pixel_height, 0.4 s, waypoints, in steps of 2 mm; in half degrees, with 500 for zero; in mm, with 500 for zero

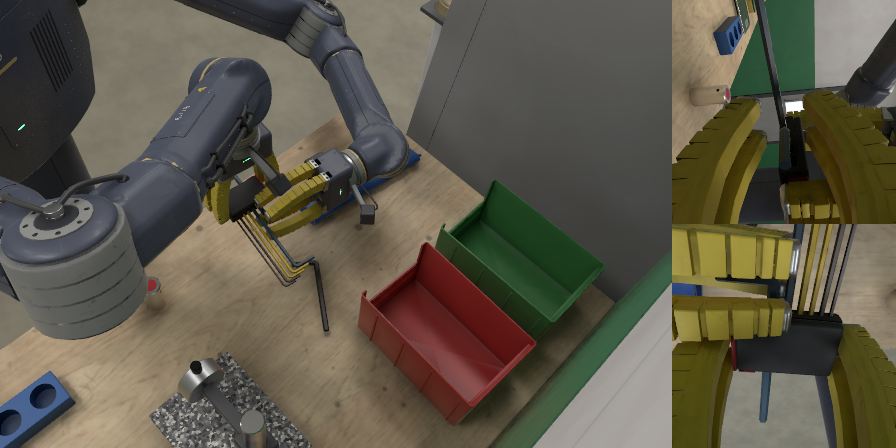R -97 856 574, 0 100 0, -79 0 -61, 72. L -60 856 536, -80 0 -60, 0 -100 0, 31. Camera 1929, 5 85 53, 100 -6 0

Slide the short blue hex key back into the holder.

R242196537500500500490 L277244537500501500503
